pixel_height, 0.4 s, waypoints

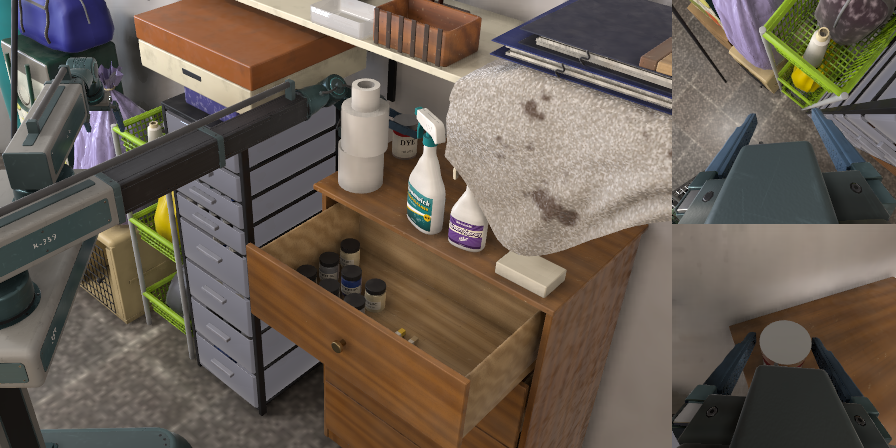R 183 972 1778, 82 52 24, 28 0 -96, 80. L -632 1063 1931, -1 91 42, 100 0 2, 80. Camera 1279, 0 58 81, 100 0 0

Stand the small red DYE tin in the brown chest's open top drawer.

R406125307500500500460 L104126216500500500500
